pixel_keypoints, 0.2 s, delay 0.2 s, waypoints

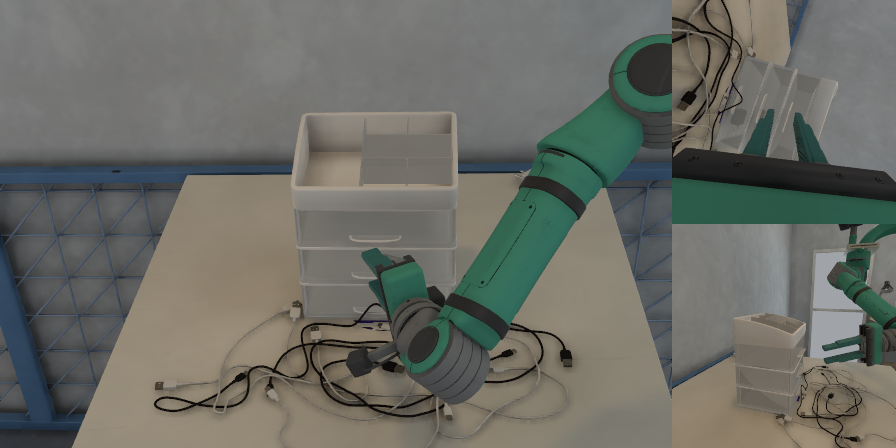R 54 64 1262, -25 -32 92, -23 -90 -37, 34. Camera 905, -5 -83 -55

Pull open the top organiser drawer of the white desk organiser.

R555627523537583519533533515
